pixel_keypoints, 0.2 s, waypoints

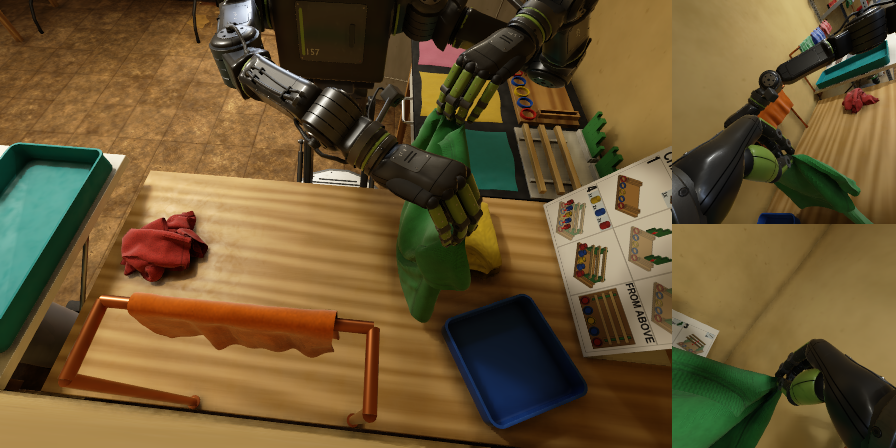R 169 0 454, 52 74 44, 60 5 -80, 0, tips 16 48 121, 22 58 126, 4 50 123, -12 50 121, -28 52 109. L 194 -194 571, -31 67 68, 75 -28 61, 0, tips 16 -45 122, 24 -56 126, 4 -53 124, -13 -50 122, -28 -51 109. Base. Camera 812, 0 -52 -86

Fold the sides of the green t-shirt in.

R571407548600509544612511546t503521489i498481492m501499499r500500500l500500500 L637240536601343533595344535t502475487i495517493m500507496r500500500l500500500 B500500500
